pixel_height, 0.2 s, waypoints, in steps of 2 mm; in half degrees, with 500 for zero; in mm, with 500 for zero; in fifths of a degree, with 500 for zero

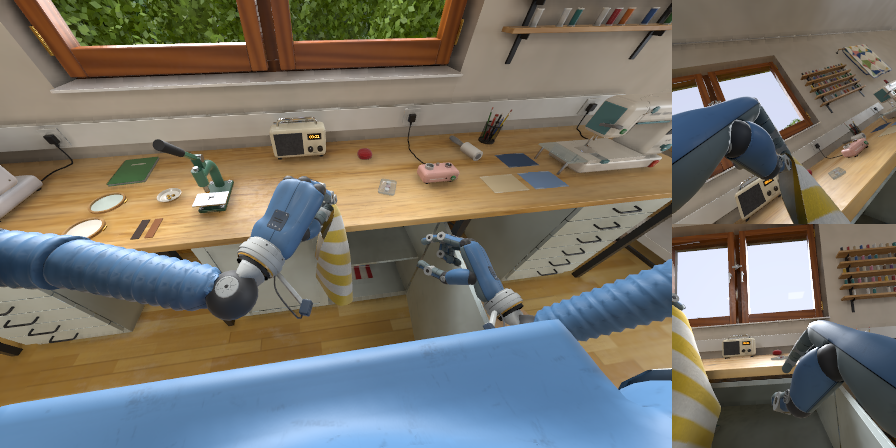R 298 603 441, -63 51 59, 18 -64 75, 30, tips 26 36 198, 27 114 200, 11 70 120, -18 65 106. L -19 390 446, 37 53 76, -23 85 -48, 0, tips 25 -62 198, 30 -84 201, 11 -72 102, -18 -69 90. Head -8 46. Camera 1415, 0 72 69, 100 0 0

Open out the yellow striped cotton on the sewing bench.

R404268370472511525501t500500500i500500500m500500500r500500500 L330195527500500500500t506467487i507535484m500501500r500500500
